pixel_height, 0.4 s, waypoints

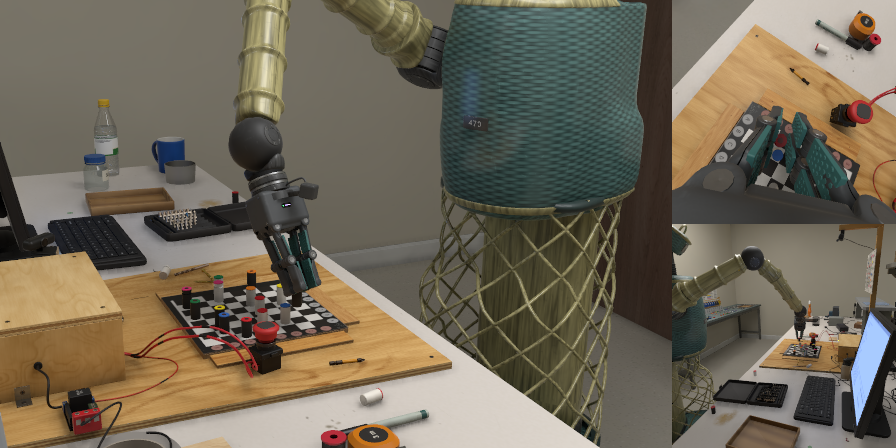R -51 472 1262, 32 87 -38, -76 0 -65, 16. Camera 562, 0 29 96, 100 -1 0

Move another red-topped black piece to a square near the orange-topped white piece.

R269263110500500500495
